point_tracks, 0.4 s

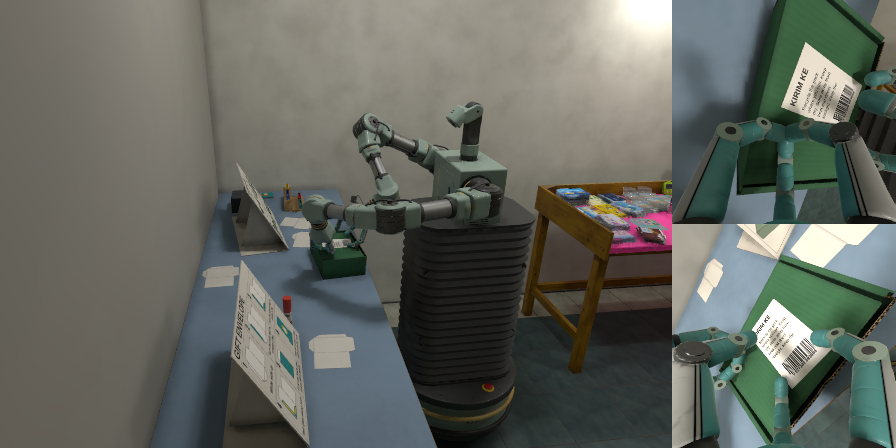R 32 45 1893, -68 66 32, 72 52 46, 71, tips 0 -42 144, 36 21 144, -42 20 145. L -32 97 1839, 16 64 75, 42 -74 53, 0, tips 0 7 133, 5 -2 133, -5 -1 133. Base. Camera 896, 0 -92 -40
0: (365.4, 213.9, 1.854)
1: (334.8, 228.7, 1.872)
2: (351.9, 240.8, 1.914)
3: (0.000, -0.042, 0.144)
4: (0.036, 0.021, 0.144)
5: (-0.042, 0.020, 0.145)
10: (320.3, 228.9, 1.748)
11: (327.5, 247.2, 1.844)
12: (325.2, 251.3, 1.833)
13: (0.000, 0.007, 0.133)
14: (0.005, -0.002, 0.133)
15: (-0.005, -0.001, 0.133)
base: (0.000, 0.000, 0.000)

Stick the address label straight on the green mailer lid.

0: (364.9, 212.8, 1.852)
1: (335.7, 228.5, 1.874)
2: (350.0, 238.5, 1.909)
4: (0.036, 0.020, 0.144)
5: (-0.026, 0.024, 0.143)
10: (320.4, 230.7, 1.749)
11: (328.2, 247.8, 1.848)
12: (324.7, 254.1, 1.832)
13: (0.000, -0.007, 0.122)
14: (-0.014, 0.009, 0.114)
15: (0.014, 0.008, 0.115)
